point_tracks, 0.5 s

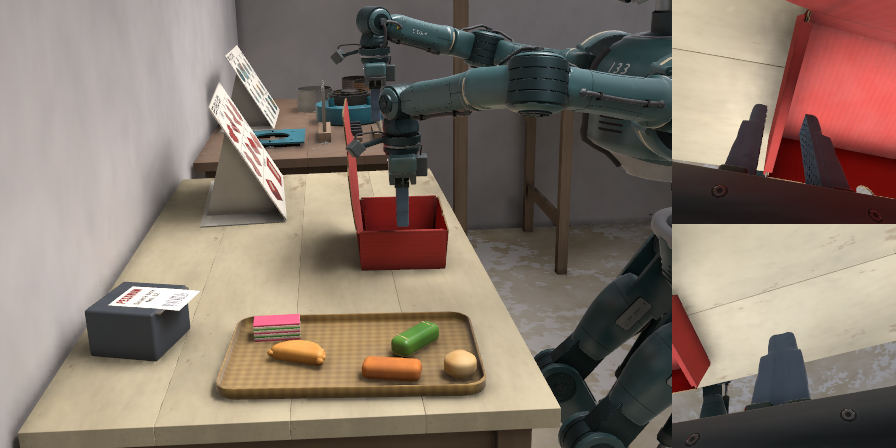R 90 -246 1877, 4 95 30, 4 -30 95, 0. L 120 -13 1503, 4 96 29, 4 -29 96, 30. Base. Camera 538, -4 -95 -30
0: (373.6, 60.7, 1.842)
1: (375.0, 115.2, 1.868)
2: (374.9, 113.6, 1.887)
10: (400.4, 150.6, 1.468)
11: (401.0, 211.8, 1.527)
12: (401.9, 219.6, 1.480)
base: (0.000, 0.000, 0.000)

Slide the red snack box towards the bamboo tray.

0: (373.7, 60.8, 1.842)
1: (375.0, 115.3, 1.868)
2: (374.9, 113.7, 1.887)
10: (400.4, 176.3, 1.486)
11: (401.0, 235.8, 1.545)
12: (402.0, 244.2, 1.497)
